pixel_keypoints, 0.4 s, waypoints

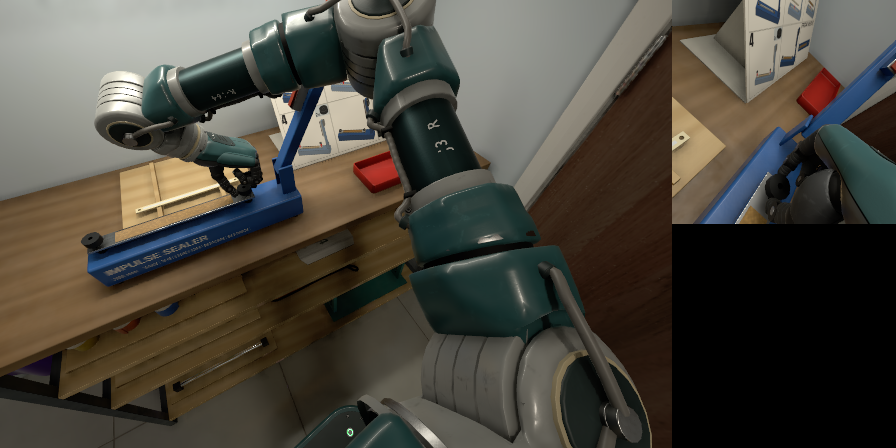R -185 -75 545, 0 64 77, 79 -47 40, 13, tips 15 27 125, 16 67 126, 6 43 74, -10 40 66, -21 39 60. Base. Camera 470, 0 -64 -77

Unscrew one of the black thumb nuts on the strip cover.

R389363501404448501411439498t501513496i501486496m500500497r500500497l501500496 B500500500
